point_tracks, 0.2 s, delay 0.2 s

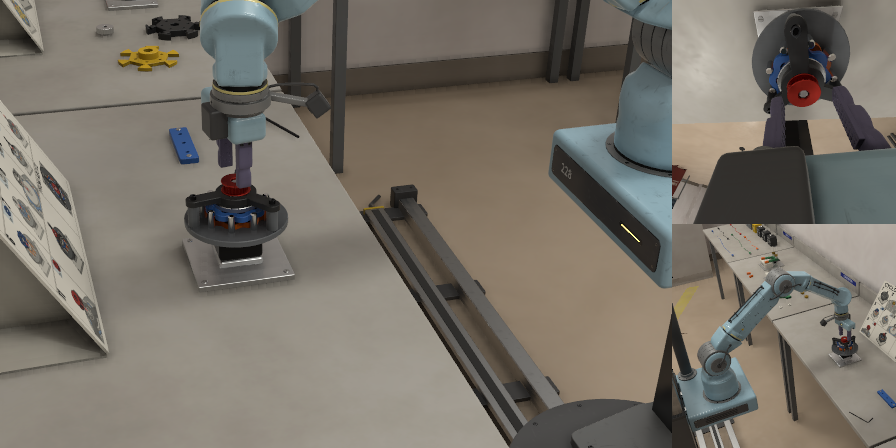R -112 -58 1331, -3 87 50, -44 -46 77, 48. Base. Camera 743, 2 -87 -49
0: (239.2, 79.9, 1.272)
1: (251.9, 186.2, 1.305)
2: (230.2, 162.0, 1.358)
base: (0.000, 0.000, 0.000)

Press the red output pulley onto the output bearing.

0: (249.9, 49.4, 1.263)
1: (262.4, 157.1, 1.297)
2: (240.0, 133.9, 1.349)
